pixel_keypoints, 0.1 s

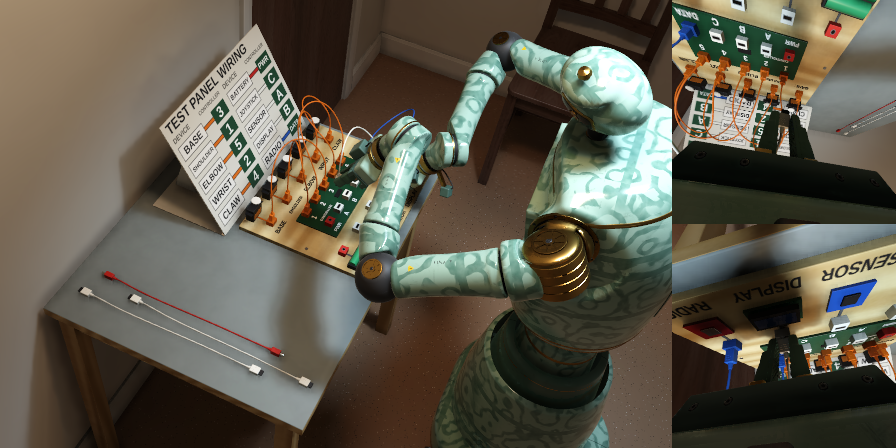R 125 -106 1941, -63 28 73, -41 67 -62, 15. L 14 -99 1733, -61 32 73, -40 67 -63, 15. Base. Camera 1433, 9 -65 -76

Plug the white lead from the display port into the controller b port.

R585409501552430499549438504 L542398500503434503507425498 B500500500
